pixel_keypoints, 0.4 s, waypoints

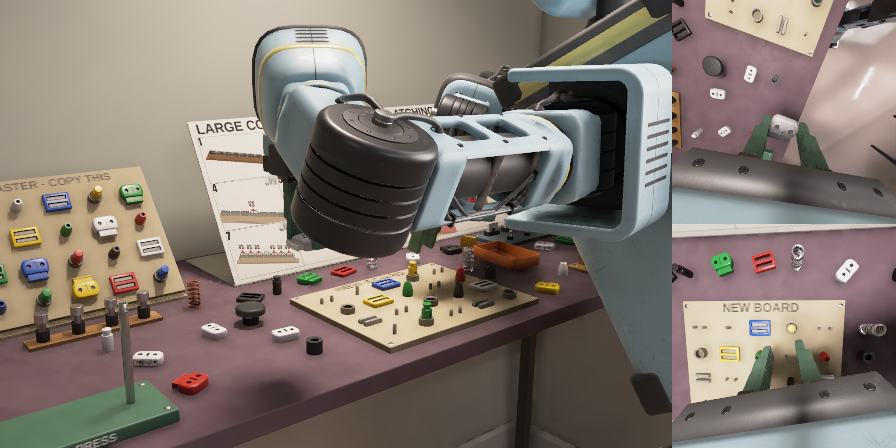R 140 29 1172, -22 88 41, 64 -19 75, 31. L -34 13 871, 0 97 24, 67 18 -72, 36. Base. Camera 397, 0 -97 -24

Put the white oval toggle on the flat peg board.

R642407593615502596630496587 L518383602535519613501514585 B500500500
